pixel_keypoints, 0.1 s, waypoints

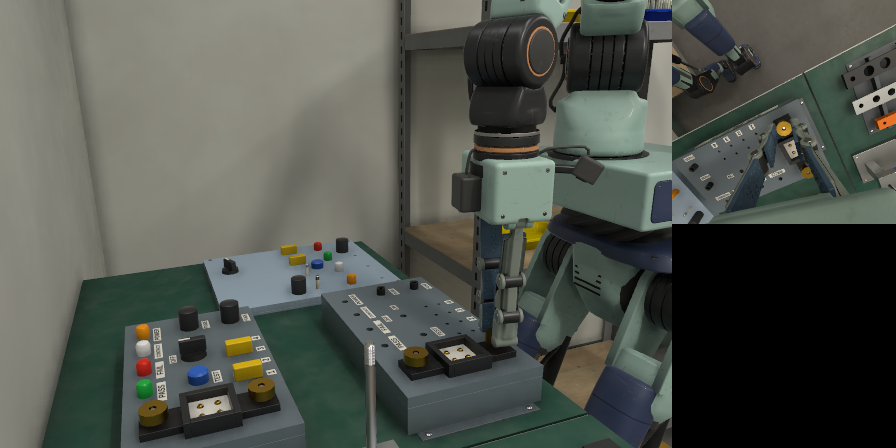R 178 105 614, 4 96 27, 13 26 -96, 24. Base. Camera 348, -3 -96 -28

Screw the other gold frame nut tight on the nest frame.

R666484500663635480658645522 B500500500
